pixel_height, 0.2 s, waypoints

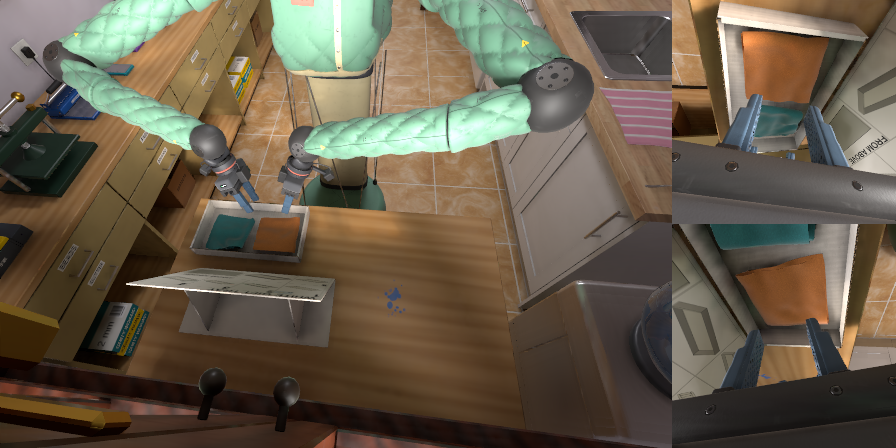R -290 733 536, 32 91 -28, 10 26 96, 44. L -179 730 528, -37 91 -20, -12 -26 -96, 44. Base. Camera 868, -4 85 53, 100 5 0

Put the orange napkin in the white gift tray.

R238221126486500502469 L286224128487500502469 B500500500
